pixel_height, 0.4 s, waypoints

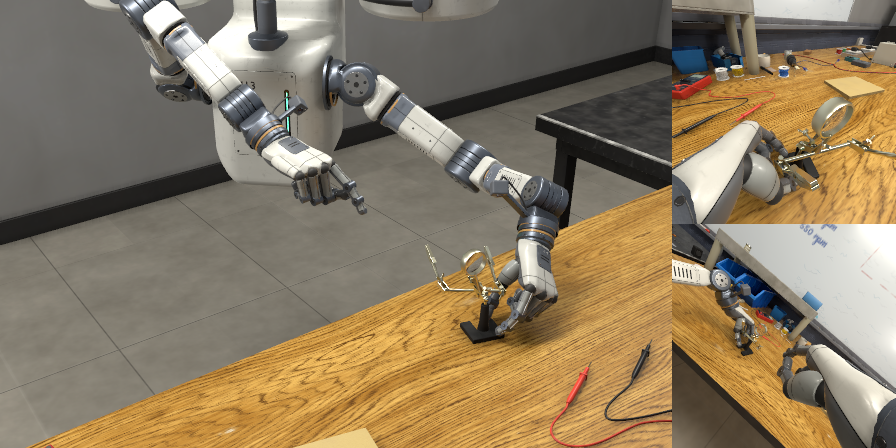R -22 596 1179, 28 93 -23, 69 -36 -62, 0, tips 33 78 94, 28 110 121, 5 41 64, -10 38 59, -22 37 55. L 239 742 1090, -58 79 -19, -31 0 95, 16, tips 16 -26 124, 16 -70 125, 6 -44 64, -9 -41 58, -21 -40 52. Camera 761, -1 46 89, 100 2 0

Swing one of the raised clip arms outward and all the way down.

R331224149500500499500t500501500i500501500m500500500r500500500l501500500 L452316016500501501486t501475491i503526491m500499499r499499499l500498498
